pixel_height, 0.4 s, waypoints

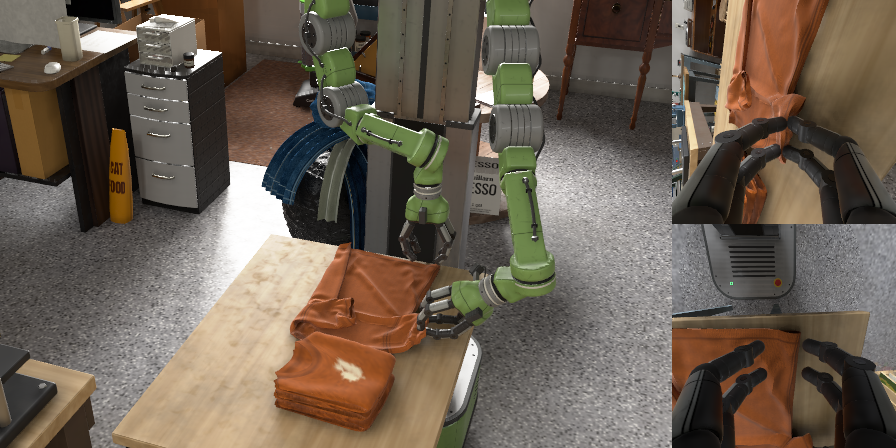R 214 970 1536, 6 100 -2, 94 -6 -33, 41, tips 18 -29 146, 18 28 147, -18 29 147, -18 -29 147. L 190 985 1299, -71 65 25, 68 73 4, 0, tips 19 10 145, 18 -4 142, -18 -9 145, -18 6 144. Base. Camera 1024, 0 50 86, 100 -1 0

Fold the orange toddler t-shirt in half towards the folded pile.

R436262032500500499500i500500500m500500500r500500500 L425321041501500502500t500479488i500527483m500532479r500470481 B500500500
